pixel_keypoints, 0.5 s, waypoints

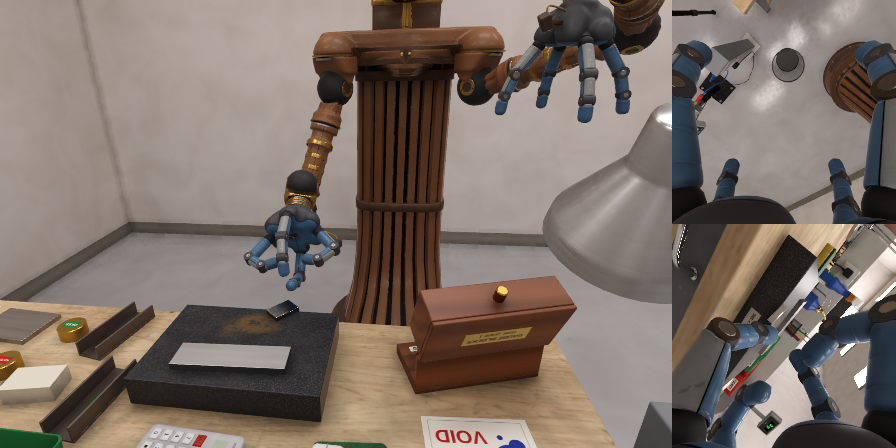R -94 102 783, -4 69 -72, -21 -71 -67, 26, tips 0 -23 177, 34 0 132, 0 23 179, -34 0 132. L 436 -229 771, 2 93 38, -99 -3 14, 195, tips 0 110 179, 110 0 179, 0 -110 179, -110 0 179. Camera 484, -3 -93 -37

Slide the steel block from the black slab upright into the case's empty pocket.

R456550514453620494450591498t500500500i500500500m500500500r500500500 L734222500664324500782322500
